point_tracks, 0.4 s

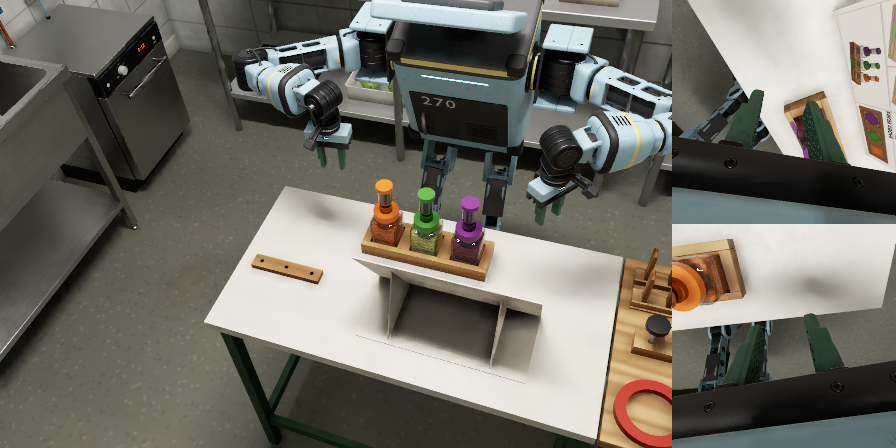R -8 -159 1713, 11 66 74, -96 -13 25, 40. L 489 -22 1518, 11 66 75, -85 45 -27, 40. Base. Camera 1410, -11 -66 -74
0: (326.6, 126.5, 1.624)
1: (343.1, 163.2, 1.706)
2: (321.0, 160.8, 1.721)
10: (554.0, 176.5, 1.429)
11: (537.0, 219.3, 1.510)
12: (556.7, 207.6, 1.527)
base: (0.000, 0.000, 0.000)

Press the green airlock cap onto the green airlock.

done
